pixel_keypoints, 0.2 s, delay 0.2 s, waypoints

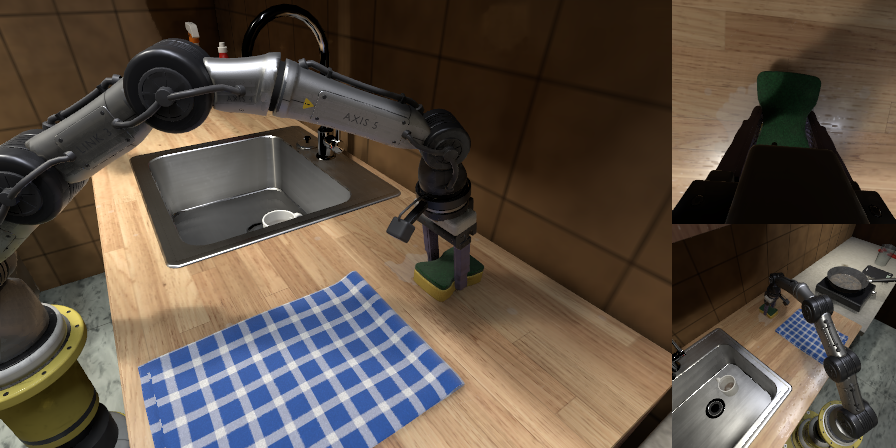R 176 75 591, 22 73 65, 52 47 -71, 48. Camera 1320, 0 -83 -56

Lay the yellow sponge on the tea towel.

R593473537584540529611571538
